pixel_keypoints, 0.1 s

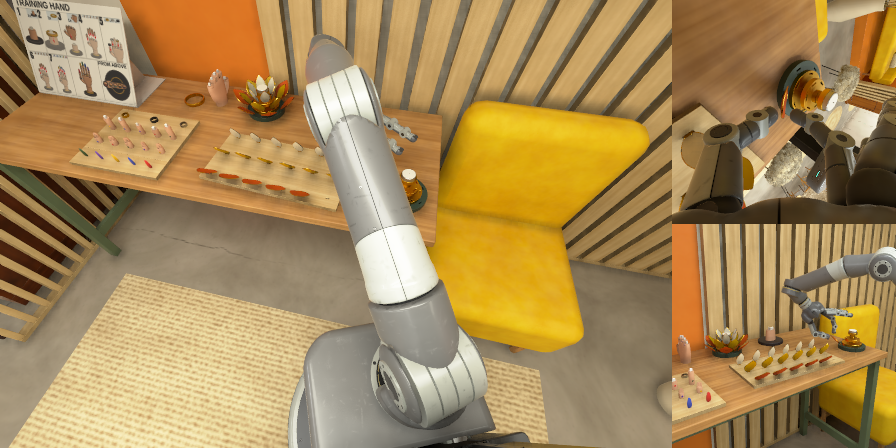R 109 -194 854, 49 79 36, 56 4 -83, 15, tips 0 -20 176, 30 124 157, 0 18 178, -30 123 159. Base. Head -10 56. Camera 681, 0 -56 -83

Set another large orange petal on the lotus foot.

R508332476525392484537387477t500500500i500500500m500500500r500501499 B500500500 E499500
